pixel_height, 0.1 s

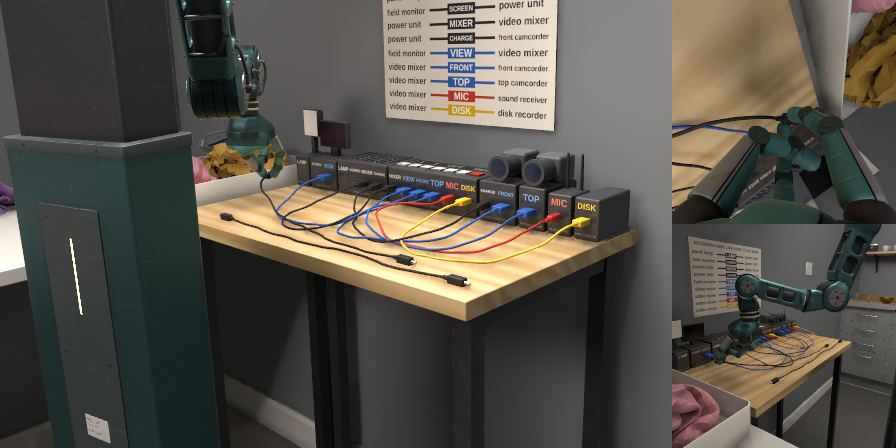R -160 295 1548, 19 82 54, 28 -57 77, 21, tips 0 30 107, 12 7 155, -12 7 155. Base. Camera 355, -1 26 97, 100 5 0

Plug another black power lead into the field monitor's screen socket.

R277171058500527500485t500499500i487493493m513493493 B500500500
